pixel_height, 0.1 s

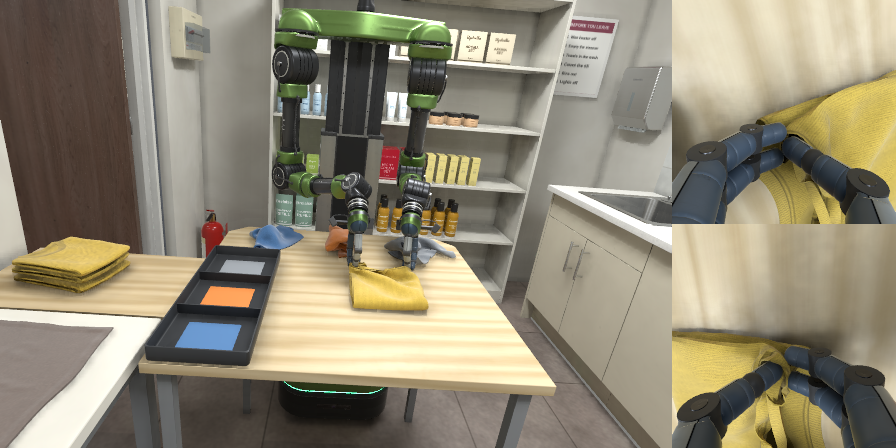R 92 493 1045, 0 94 -34, -8 34 94, 1, tips 0 -10 144, 12 9 146, -12 8 145. L 249 494 1055, 1 94 -34, -33 -32 -89, 0, tips 0 7 143, 12 -7 145, -12 -7 145. Base. Camera 534, 3 34 94, 100 -8 0

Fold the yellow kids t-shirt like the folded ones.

R354259044500500500524t500489502i500511501m500512501 L407262042500500500522t500513503i500488502m500489502 B500500500
